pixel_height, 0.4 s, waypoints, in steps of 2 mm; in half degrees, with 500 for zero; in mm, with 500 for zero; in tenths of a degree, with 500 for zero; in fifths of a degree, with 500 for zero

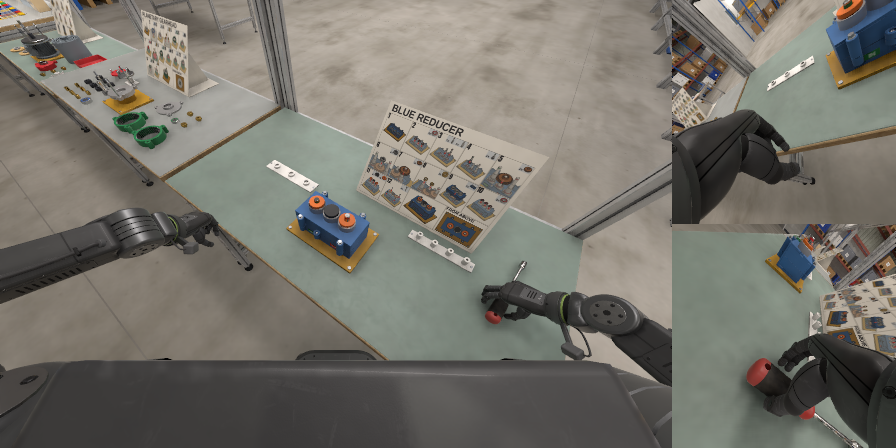R 409 589 143, 0 100 0, -68 0 74, 44, tips 12 11 105, 20 67 106, 6 67 105, -8 34 55, -18 33 50. L -323 508 298, 0 100 0, -17 0 -99, 10, tips 13 -24 105, 13 -56 106, 5 -37 62, -9 -34 55, -18 -33 50. Base. Head 0 56. Camera 1471, 0 83 56, 100 0 0

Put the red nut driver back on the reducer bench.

R521305481500500500501t500500500i500500500m500500500r500500500l500500499 L212237481500500500499t500500500i500500500m500501499r500500500l500500500 B500500500 E499500
